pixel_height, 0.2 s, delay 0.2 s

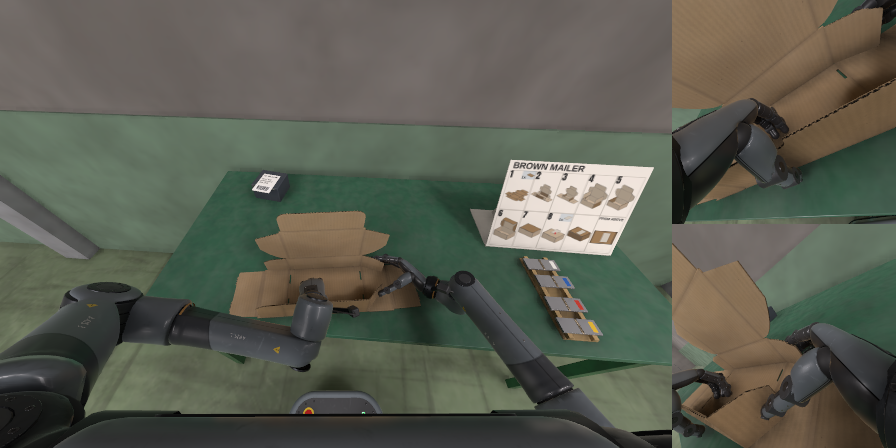R 132 624 333, -94 34 -8, -11 -5 99, 91, tips 17 -6 124, 29 104 124, 6 100 124, -19 112 118. L -50 648 260, 1 100 -2, 21 -2 -98, 59, tips 17 -8 123, 27 -82 124, 6 -84 124, -15 -78 121. Base. Head 0 49. Camera 667, 0 75 66, 100 0 0

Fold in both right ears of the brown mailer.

R378276042500500500484t500503501i500498501m500492500r500500500 L318304006496501500499t500499500i500500501m500501501r500500500 B500500500 E499500
